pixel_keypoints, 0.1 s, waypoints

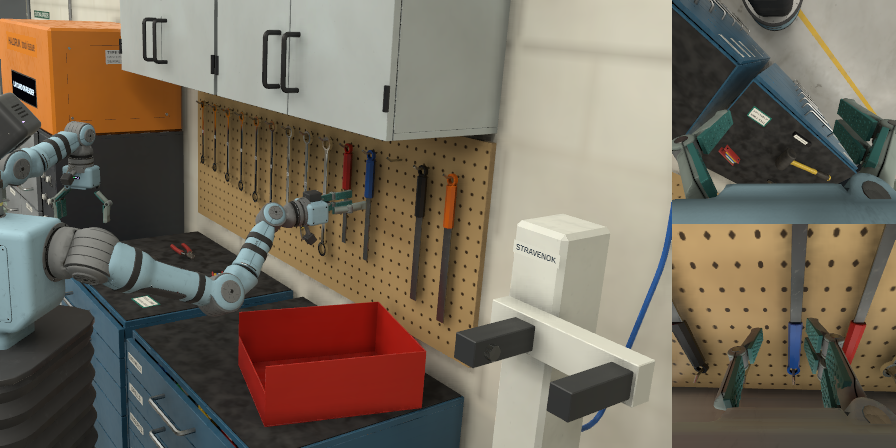R 42 -53 1933, 85 -17 50, -53 -27 81, 54. L -674 -11 2054, -5 96 27, -98 -10 17, 120. Camera 857, 5 -96 -27

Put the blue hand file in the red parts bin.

R472473505521458504504449503 L247427500225489500273496500
